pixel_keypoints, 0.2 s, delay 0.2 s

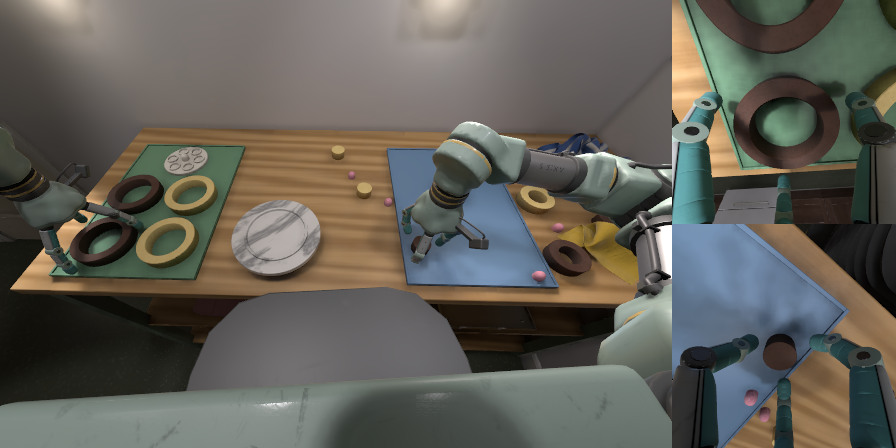R 191 41 549, 0 59 81, -100 4 -3, 66, tips 0 -41 147, 35 21 147, -35 21 147. L -542 27 557, 0 58 81, 92 -32 23, 142, tips 0 82 147, 71 -41 147, -71 -41 147. Base. Camera 510, 0 -58 -81

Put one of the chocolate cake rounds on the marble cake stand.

R600481521603528519562532518t500500500i500500500m500500500 L218470522305503518225538519
